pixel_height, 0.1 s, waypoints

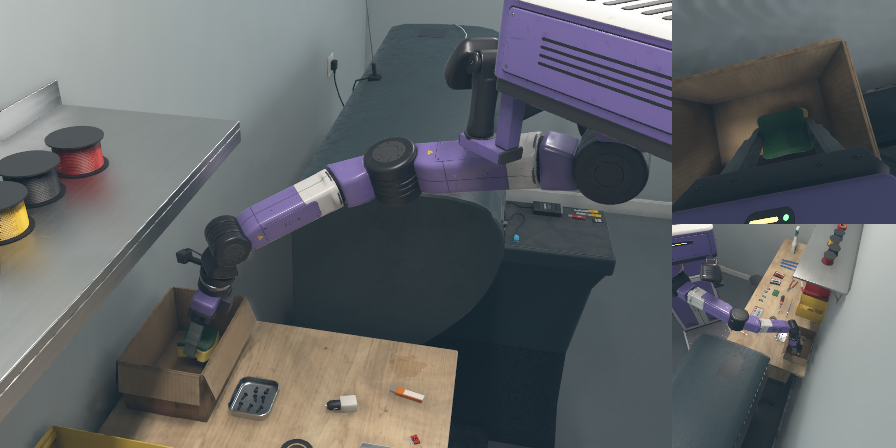R -280 933 1126, -31 95 7, 22 0 98, 70. Camera 1003, 0 50 86, 100 -1 0

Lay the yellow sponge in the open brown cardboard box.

R198351032500500501499
